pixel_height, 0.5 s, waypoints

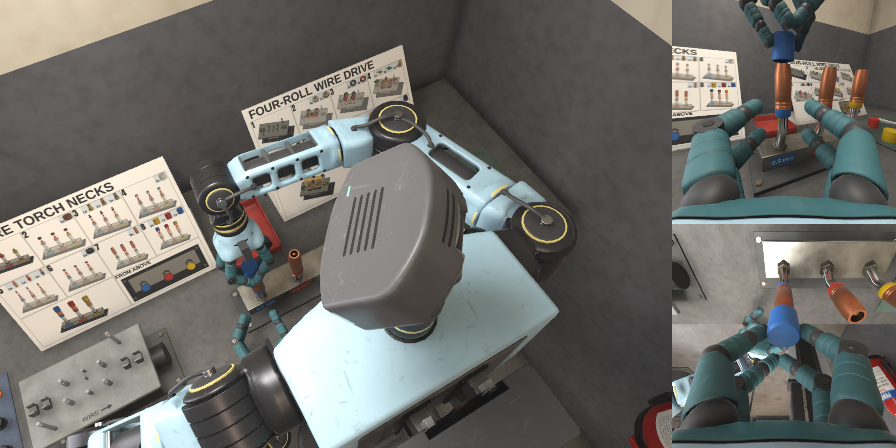R -174 852 390, 13 97 -22, 87 0 50, 27, tips 19 -22 130, 19 22 131, -19 0 128, -19 -11 129. L -173 959 336, -11 -22 97, 99 0 11, 42, tips 19 29 131, 19 -30 132, -19 -29 131, -19 29 131. Base. Camera 1079, -2 86 50, 100 2 0

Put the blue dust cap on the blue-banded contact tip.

R253273223500500500485t500509497i500484495m500492495r500508496 L259318120500500500499t500500500i500500500m500500500r500500500 B500500500
